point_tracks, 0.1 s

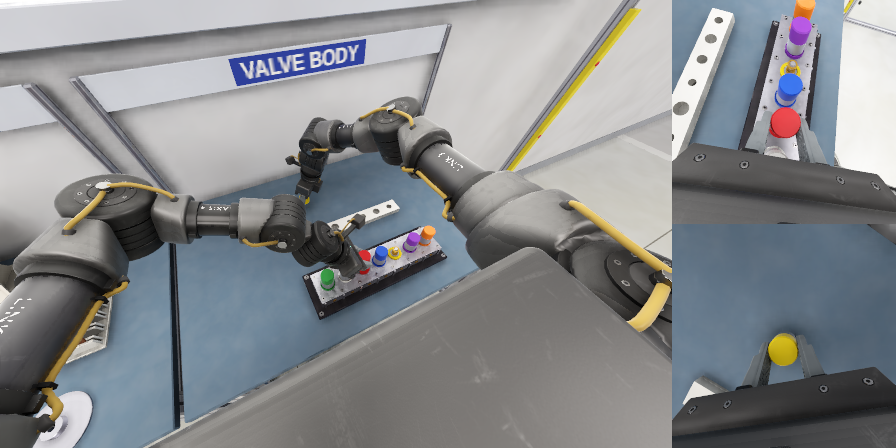R -117 -96 841, -25 51 82, 34 -75 57, 35. L 73 94 609, 56 26 79, 43 72 -54, 34. Base. Camera 653, 0 -60 -80
0: (308.8, 175.8, 0.742)
1: (300.7, 202.7, 0.825)
2: (306.8, 192.6, 0.857)
10: (337.7, 250.2, 0.514)
11: (367.0, 265.7, 0.594)
12: (357.2, 249.6, 0.624)
base: (0.000, 0.000, 0.000)

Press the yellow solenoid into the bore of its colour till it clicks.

0: (309.2, 175.5, 0.744)
1: (302.9, 199.1, 0.837)
2: (305.1, 195.4, 0.848)
10: (340.0, 252.3, 0.531)
11: (363.6, 263.6, 0.621)
12: (359.9, 257.5, 0.632)
